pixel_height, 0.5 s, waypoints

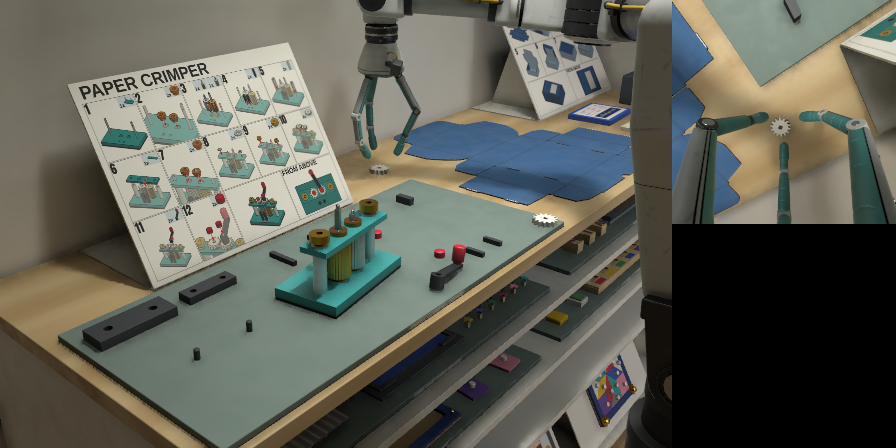R 80 430 1337, 0 100 -1, -97 0 24, 54, tips 0 -33 199, 29 17 199, -29 17 200. Base. Camera 485, 0 40 92, 100 1 0

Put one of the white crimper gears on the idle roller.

R379150044501495499499t500500500i500500500m500501500 B500500500
